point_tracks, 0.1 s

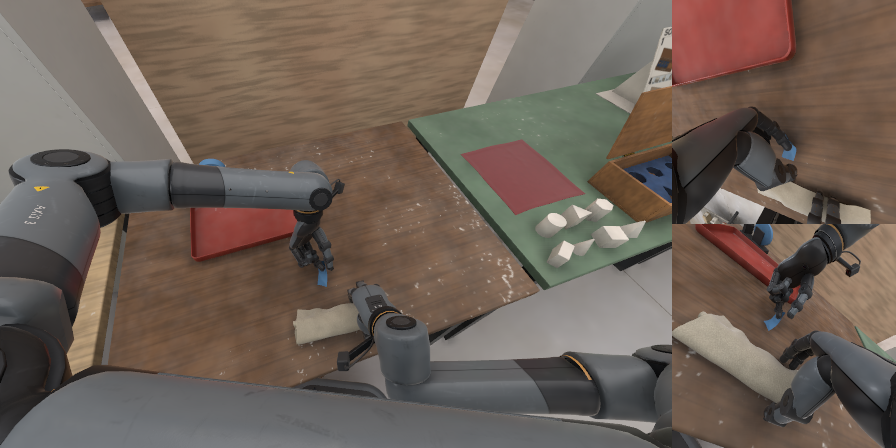R 58 207 600, 0 57 82, -22 -80 56, 67, tips 17 5 124, 27 88 125, 6 88 124, -13 40 67. L -31 103 651, 46 88 11, 68 -27 -68, 10, tips 17 -28 124, 25 -65 125, 6 -44 75, -13 -40 66. Base. Head 6 54. Camera 633, 0 -58 -81
0: (365.6, 296.1, 0.502)
1: (366.0, 334.2, 0.576)
2: (355.5, 296.2, 0.624)
3: (0.017, 0.005, 0.124)
4: (0.027, 0.088, 0.125)
5: (0.006, 0.088, 0.124)
6: (-0.013, 0.040, 0.067)
10: (299.3, 221.9, 0.638)
11: (326.4, 263.9, 0.641)
12: (318.4, 265.9, 0.661)
13: (0.017, -0.028, 0.124)
14: (0.025, -0.065, 0.125)
15: (0.006, -0.044, 0.075)
16: (-0.013, -0.040, 0.066)
base: (0.000, 0.000, 0.000)
head: (0.097, 0.950)

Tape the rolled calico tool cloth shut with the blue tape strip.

0: (365.1, 297.0, 0.506)
1: (365.5, 334.8, 0.580)
2: (355.0, 296.8, 0.629)
3: (0.016, 0.005, 0.124)
5: (0.006, 0.089, 0.125)
10: (299.8, 222.4, 0.640)
11: (326.9, 264.3, 0.643)
12: (318.9, 266.3, 0.663)
13: (0.017, -0.028, 0.123)
16: (-0.013, -0.040, 0.067)
